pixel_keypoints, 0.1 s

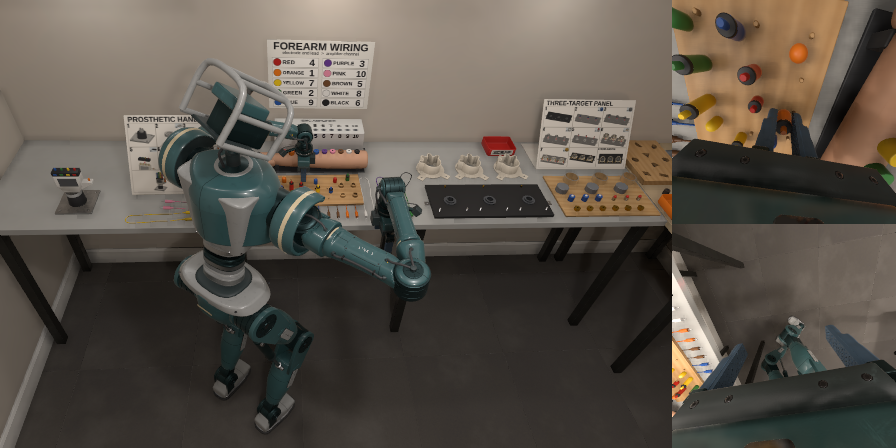R 143 47 1522, -6 71 70, 15 70 -69, 110. L -132 -191 1995, -6 70 71, -4 -71 70, 19. Base. Camera 2120, 6 -71 -71

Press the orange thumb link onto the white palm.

R550479500 L467389496467423492467427499 B500500500
